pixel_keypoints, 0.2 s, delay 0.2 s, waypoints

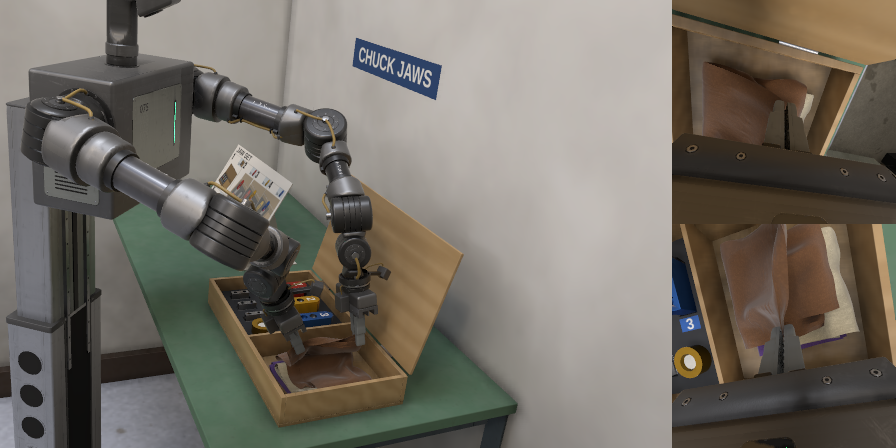R -82 264 1486, 27 79 55, 41 42 -81, 3. L 51 255 1524, 7 96 26, 43 21 -88, 2. Base. Camera 880, 12 -93 -35

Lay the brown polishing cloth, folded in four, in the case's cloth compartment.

R445630498461688496464694500 L519608497525685500522681496 B500500500
